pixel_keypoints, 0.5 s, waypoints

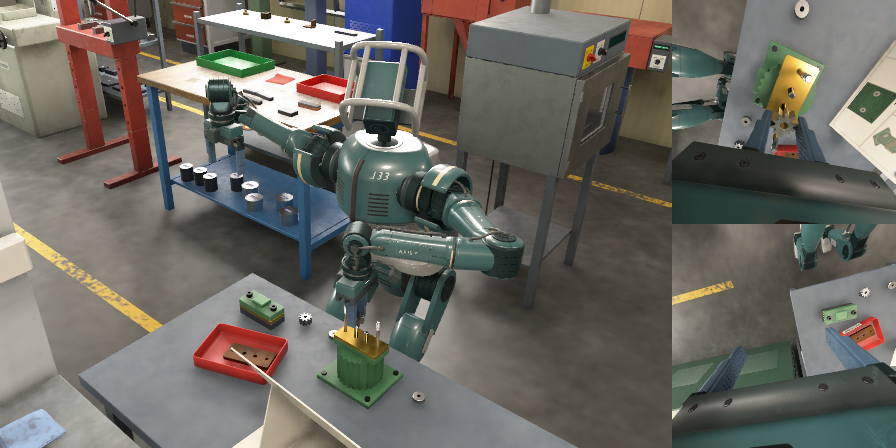R -303 -165 1697, 0 87 50, 76 33 -57, 110. L 47 213 1413, 0 87 50, -52 43 -74, 33. Base. Camera 1867, 0 -87 -50

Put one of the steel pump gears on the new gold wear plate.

R386348500 L520576503518644511522636494 B500500500
